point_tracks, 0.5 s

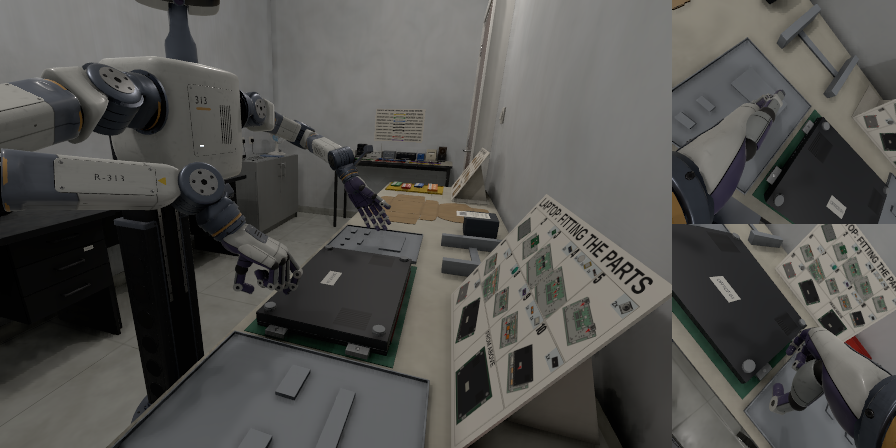R -124 127 595, -3 95 31, 100 1 6, 32, tips 16 15 110, 15 80 113, 6 44 74, -10 40 66, -21 39 60. L 98 -30 1003, 0 74 -67, -68 -49 -54, 30, tips 56 -104 74, 27 -143 97, 4 -154 102, -18 -145 97, -40 -123 85. Base. Camera 380, 3 -95 -30
0: (264.9, 230.4, 0.559)
1: (252.8, 292.5, 0.594)
2: (281.7, 292.4, 0.597)
3: (0.016, 0.015, 0.110)
4: (0.015, 0.080, 0.113)
5: (0.006, 0.044, 0.074)
6: (-0.010, 0.040, 0.066)
7: (-0.021, 0.039, 0.060)
10: (364.6, 187.4, 1.084)
11: (361.7, 209.2, 0.990)
12: (371.9, 217.4, 1.017)
13: (0.056, -0.104, 0.074)
14: (0.027, -0.143, 0.097)
15: (0.004, -0.154, 0.102)
16: (-0.018, -0.145, 0.097)
17: (-0.040, -0.123, 0.085)
base: (0.000, 0.000, 0.000)

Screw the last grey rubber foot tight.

0: (259.5, 220.4, 0.488)
1: (236.3, 294.1, 0.514)
2: (287.0, 289.7, 0.533)
3: (0.017, -0.004, 0.125)
4: (0.015, 0.098, 0.125)
6: (-0.010, 0.041, 0.066)
7: (-0.021, 0.039, 0.059)
13: (0.057, -0.104, 0.074)
15: (0.004, -0.153, 0.103)
16: (-0.018, -0.145, 0.098)
17: (-0.040, -0.122, 0.085)
